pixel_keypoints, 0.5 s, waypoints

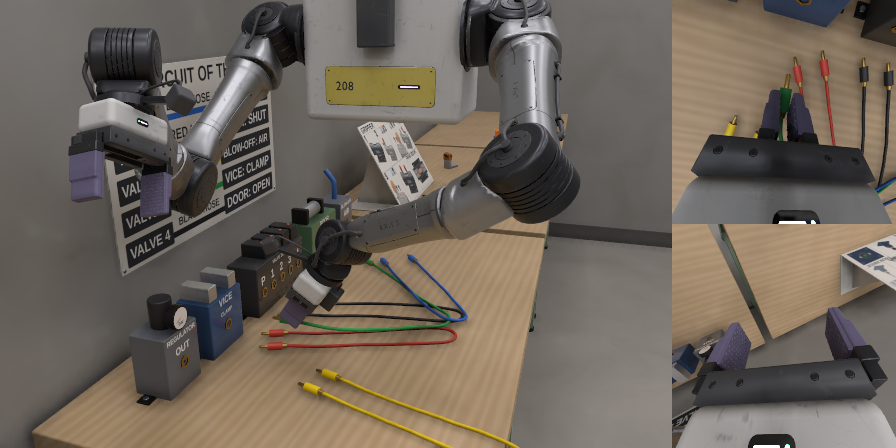R -246 -30 710, 4 98 -18, -43 -15 -89, 94. L -74 158 1077, -51 74 45, 34 -31 89, 13. Base. Camera 585, -2 -95 -32

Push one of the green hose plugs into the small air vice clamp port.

R290314501322473501249446501 L450575539422638533417646545 B500500500
